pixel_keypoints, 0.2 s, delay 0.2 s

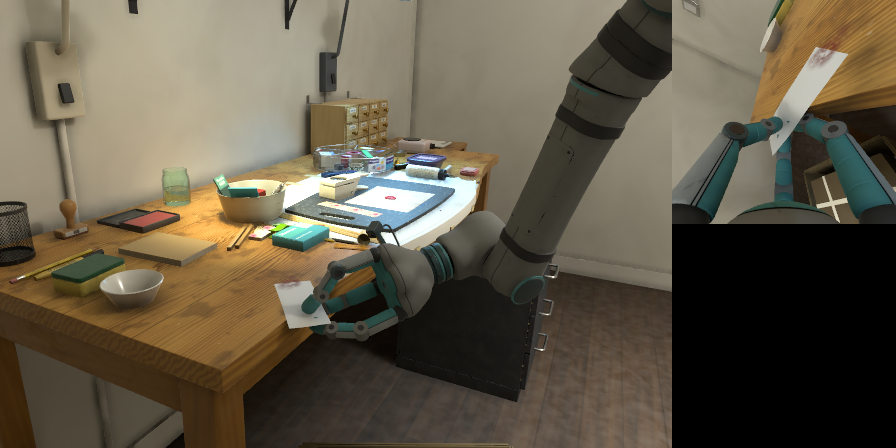R -28 131 748, -92 36 -15, 29 88 37, 10, tips 0 -13 179, 14 8 179, -14 8 179. Camera 1103, 1 -95 -31

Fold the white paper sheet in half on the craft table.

R551584500476622502480638497t500510499i491496499m508496499
